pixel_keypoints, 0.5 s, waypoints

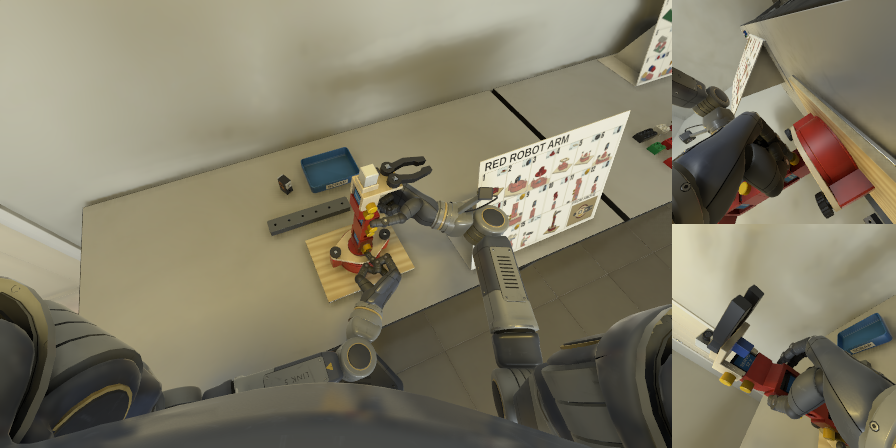R 66 -30 567, -93 32 -19, -37 -83 42, 42, tips 16 15 124, 24 72 125, 7 72 125, -10 43 56, -22 42 51. L 80 75 670, -30 -75 59, -95 21 -21, 0, tips 21 -44 80, 18 -45 124, 6 -44 74, -10 -40 66, -22 -38 60. Base. Head 2 61. Camera 1441, 0 -49 -87

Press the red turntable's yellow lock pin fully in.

R583449508536490515526463504t498539488i497480494m499481493r500500500l500500500 L554618497529550497536547497t500500499i499494502m500500500r500500500l500500500 B500500501
